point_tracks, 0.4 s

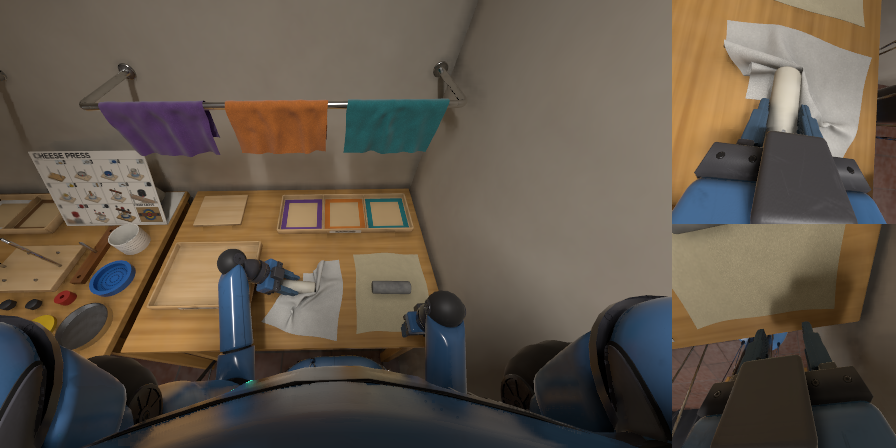R 229 312 658, 0 59 80, 100 -2 2, 50. L -142 207 758, 64 45 62, 0 80 -59, 42. Base. Camera 778, 0 -59 -80
0: (427.3, 319.9, 0.561)
1: (401.7, 330.5, 0.657)
2: (425.5, 329.7, 0.658)
10: (262.9, 273.2, 0.684)
11: (291.9, 293.7, 0.740)
12: (293.9, 275.7, 0.777)
base: (0.000, 0.000, 0.000)

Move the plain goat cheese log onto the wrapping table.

0: (427.3, 319.8, 0.561)
1: (401.7, 330.4, 0.657)
2: (425.5, 329.6, 0.658)
10: (266.2, 276.9, 0.698)
11: (294.1, 299.9, 0.747)
12: (296.6, 276.1, 0.797)
